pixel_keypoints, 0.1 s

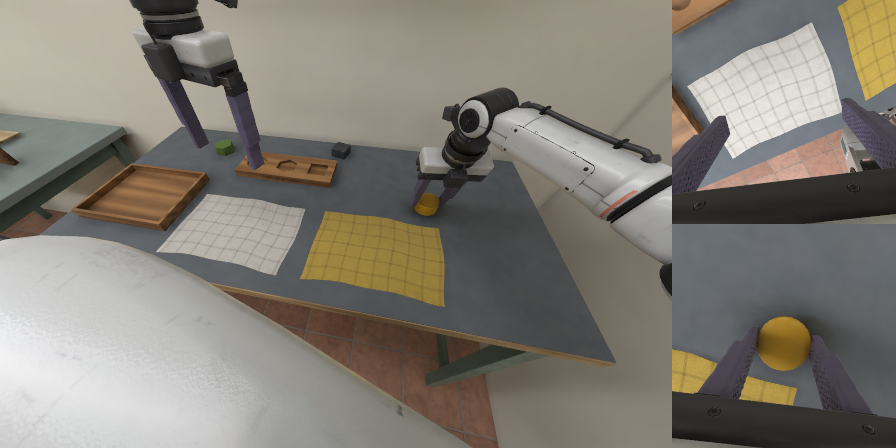R 237 -60 582, 2 42 91, 100 5 -4, 57. L -198 -135 410, 0 64 76, 88 37 -31, 128. Base. Camera 446, 0 -64 -76

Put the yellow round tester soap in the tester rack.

R614404450579452459607454459 L359274499
